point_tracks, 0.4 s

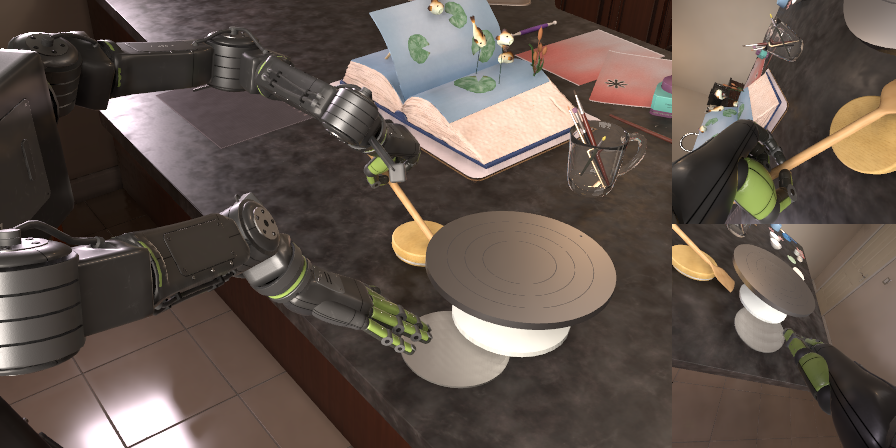R 3 152 989, 2 82 57, 98 -14 17, 28, tips 55 104 74, 26 141 100, 4 153 102, -18 147 95, -39 121 88. L 85 -71 1339, -15 56 81, -83 38 -42, 0, tips 18 -36 106, 19 -56 107, 7 -45 62, -10 -43 56, -22 -41 51. Camera 794, -1 -82 -57
0: (335.2, 269.6, 0.921)
1: (317.9, 350.6, 0.985)
2: (356.1, 344.1, 0.993)
3: (0.055, 0.104, 0.074)
4: (0.026, 0.141, 0.100)
5: (0.004, 0.153, 0.102)
6: (-0.018, 0.147, 0.095)
7: (-0.039, 0.121, 0.088)
10: (402.4, 132.3, 1.241)
11: (381.7, 181.9, 1.335)
12: (391.4, 177.5, 1.343)
13: (0.018, -0.036, 0.106)
14: (0.019, -0.056, 0.107)
15: (0.007, -0.045, 0.062)
16: (-0.010, -0.043, 0.056)
17: (-0.022, -0.041, 0.051)

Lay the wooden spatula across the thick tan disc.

0: (335.1, 269.3, 0.922)
1: (317.8, 350.4, 0.986)
2: (356.0, 343.9, 0.994)
4: (0.026, 0.143, 0.097)
5: (0.004, 0.153, 0.103)
7: (-0.040, 0.122, 0.085)
10: (389.2, 135.5, 1.291)
11: (378.2, 196.5, 1.365)
12: (387.7, 192.6, 1.374)
13: (0.022, -0.056, 0.094)
14: (0.024, -0.036, 0.091)
17: (-0.021, -0.041, 0.052)
